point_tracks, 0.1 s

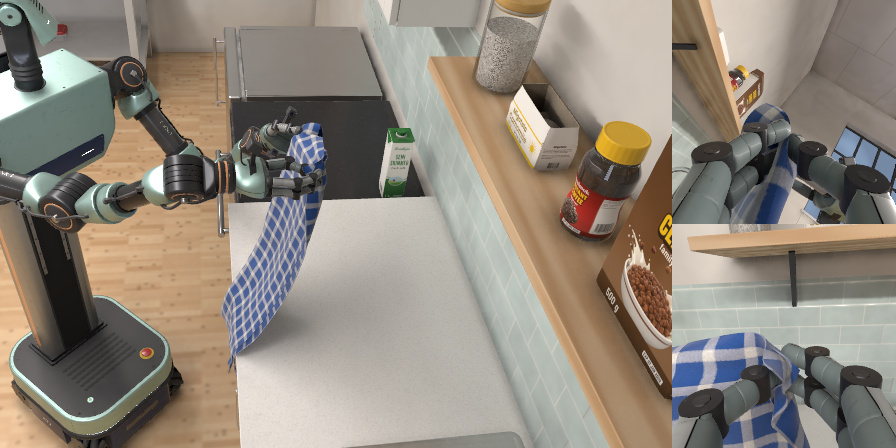R -43 -89 1238, 96 -4 27, 22 68 -70, 0, tips 0 -8 146, 12 6 148, -12 5 147. L -74 -189 1378, 47 0 -88, -80 -41 -43, 0, tips 0 7 146, 12 -3 148, -12 -4 146. Camera 2194, 9 -73 -68
0: (247.6, 176.1, 1.205)
1: (310.9, 171.7, 1.245)
2: (313.1, 178.4, 1.231)
3: (0.000, -0.008, 0.146)
4: (0.012, 0.006, 0.148)
5: (-0.012, 0.005, 0.147)
10: (276.5, 138.4, 1.484)
11: (295.3, 129.5, 1.374)
12: (303.2, 134.0, 1.383)
13: (0.000, 0.007, 0.146)
14: (0.012, -0.003, 0.148)
15: (-0.012, -0.004, 0.146)

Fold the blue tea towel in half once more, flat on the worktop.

0: (254.3, 178.5, 1.220)
1: (318.1, 173.4, 1.250)
2: (319.6, 180.2, 1.236)
3: (0.000, 0.011, 0.136)
4: (0.012, -0.010, 0.140)
5: (-0.012, -0.010, 0.140)
10: (280.6, 140.8, 1.488)
11: (301.5, 131.6, 1.380)
12: (309.1, 136.4, 1.389)
13: (0.000, -0.011, 0.136)
14: (0.012, 0.012, 0.140)
15: (-0.012, 0.008, 0.140)
